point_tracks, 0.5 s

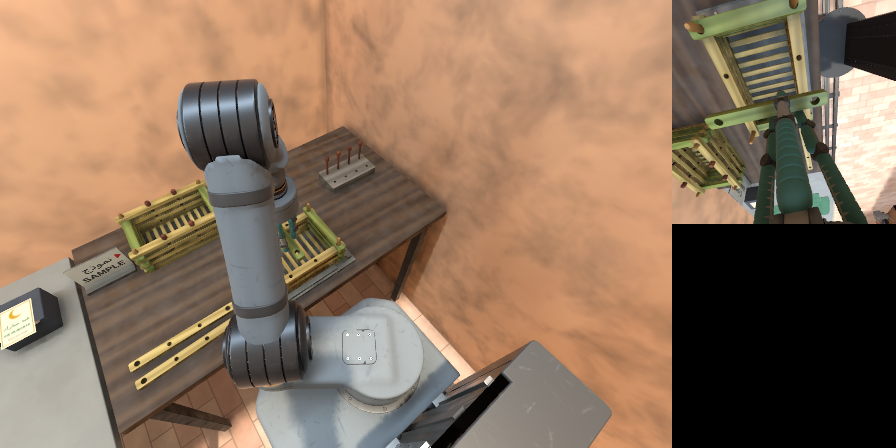R -134 40 809, 0 57 82, 92 33 -23, 35. Base. Camera 862, 0 -59 -80
0: (277.2, 210.6, 0.710)
1: (274.9, 234.7, 0.815)
2: (293.3, 241.8, 0.803)
base: (0.000, 0.000, 0.000)

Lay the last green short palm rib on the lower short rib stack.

0: (239.5, 234.7, 0.689)
1: (247.4, 259.1, 0.789)
2: (254.1, 261.9, 0.785)
